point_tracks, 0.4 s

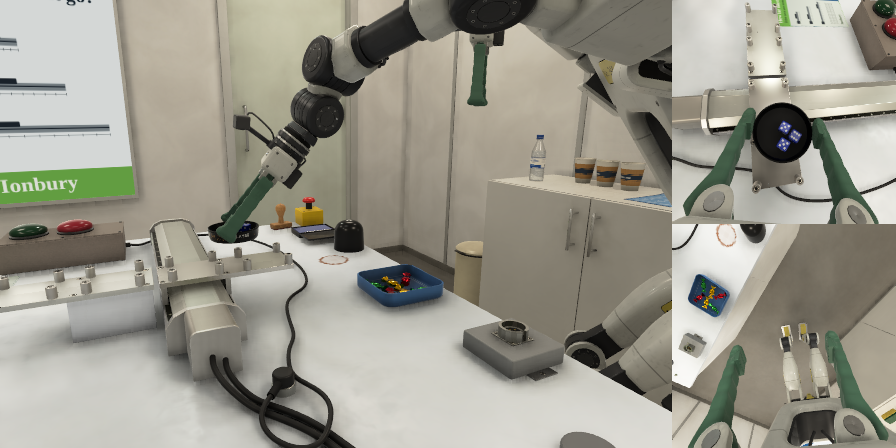R 322 -280 1002, 1 97 24, 35 -22 91, 124. L -188 0 788, -62 78 8, -17 -23 96, 88. Camera 330, -1 -97 -24
0: (480.9, 42.8, 0.973)
1: (475.0, 98.5, 0.936)
2: (479.0, 100.3, 1.067)
10: (270.6, 170.1, 0.778)
11: (231.2, 216.6, 0.840)
12: (227.6, 230.9, 0.736)

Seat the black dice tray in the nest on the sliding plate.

0: (480.9, 43.1, 0.973)
1: (475.0, 98.7, 0.937)
2: (479.1, 100.5, 1.067)
10: (251.5, 171.2, 0.766)
11: (208.6, 220.2, 0.811)
12: (210.2, 233.1, 0.720)
